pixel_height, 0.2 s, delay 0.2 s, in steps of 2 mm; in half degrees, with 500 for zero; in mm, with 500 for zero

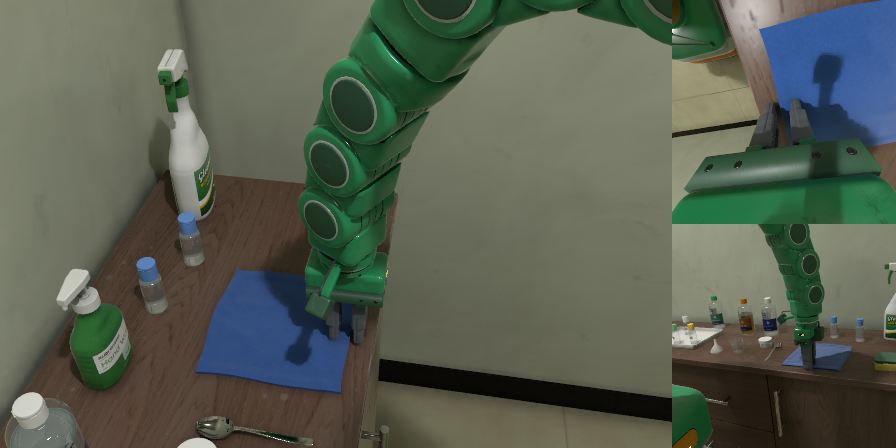R 14 655 561, 1 100 0, -98 1 18, 21. Camera 1473, 0 65 76, 100 0 0

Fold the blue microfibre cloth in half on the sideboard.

R346329407
